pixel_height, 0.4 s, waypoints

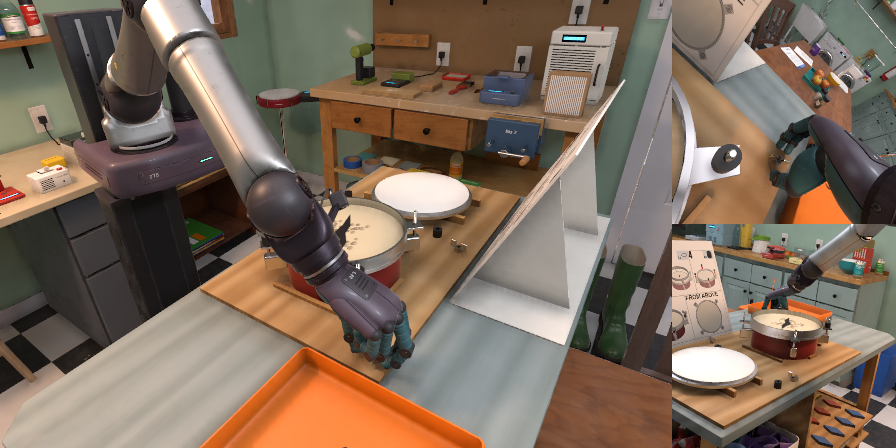R 31 441 421, 0 100 0, 90 0 -43, 32, tips 15 21 124, 24 68 125, 6 67 125, -10 41 62, -22 40 56. Base. Camera 469, -2 50 87, 100 5 0

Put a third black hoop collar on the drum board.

R374339048500500500495t500505500i500500500m500500500r500500503l500500502 B500500500
